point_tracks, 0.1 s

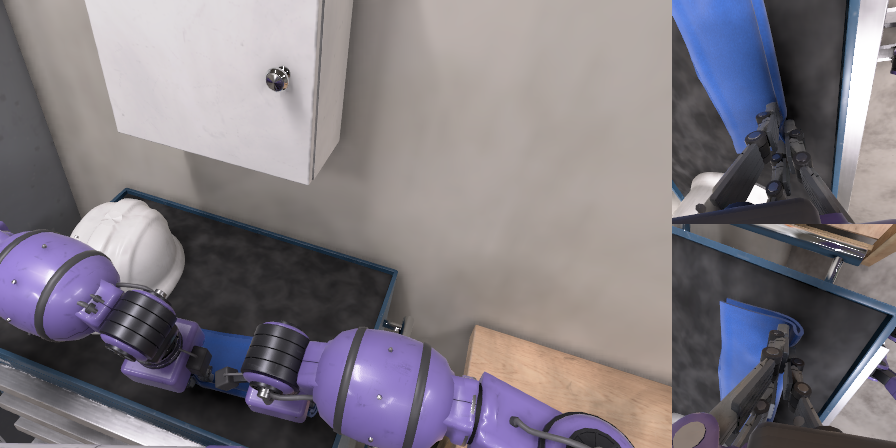R -73 285 790, -2 51 86, -23 83 -50, 2. L -243 250 809, -2 52 86, -23 83 -51, 2. Camera 1740, 8 -74 -67
0: (284.2, 382.3, 0.687)
1: (291.6, 393.0, 0.796)
2: (287.8, 406.9, 0.785)
10: (167.2, 353.9, 0.706)
11: (184.7, 381.4, 0.804)
12: (189.7, 368.3, 0.815)

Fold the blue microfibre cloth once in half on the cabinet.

0: (283.5, 381.7, 0.686)
1: (294.9, 380.2, 0.805)
2: (284.3, 419.4, 0.774)
10: (165.7, 353.3, 0.705)
11: (179.2, 393.3, 0.792)
12: (193.5, 356.1, 0.824)
